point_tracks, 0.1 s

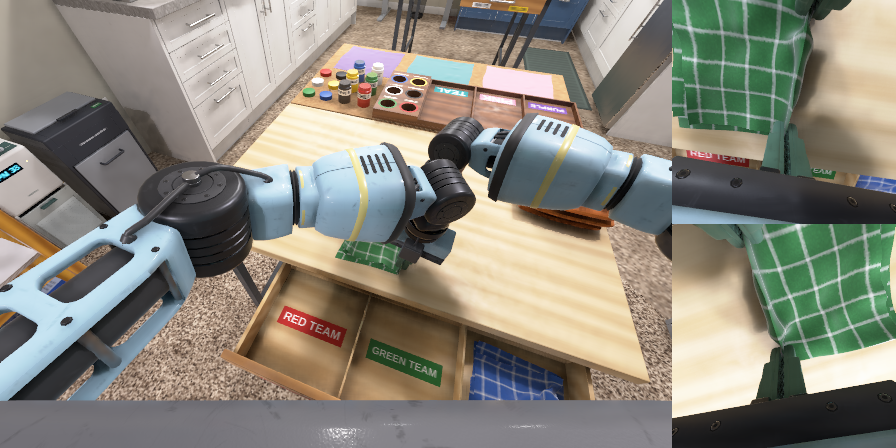R 187 -11 617, -6 58 81, -89 -40 22, 3. L 137 77 552, -6 59 81, 89 40 -22, 3. Base. Head 0 53. Camera 1272, 0 -60 -80
0: (436.0, 181.2, 0.519)
1: (421.8, 220.3, 0.614)
2: (412.1, 216.3, 0.619)
10: (420.6, 227.0, 0.455)
11: (407.5, 263.1, 0.550)
12: (396.8, 258.3, 0.555)
base: (0.000, 0.000, 0.000)
head: (0.000, 0.921)

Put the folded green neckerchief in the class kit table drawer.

0: (452.9, 190.9, 0.505)
1: (435.6, 229.6, 0.599)
2: (427.2, 225.2, 0.605)
10: (428.5, 235.1, 0.446)
11: (414.1, 270.3, 0.541)
12: (404.9, 264.9, 0.547)
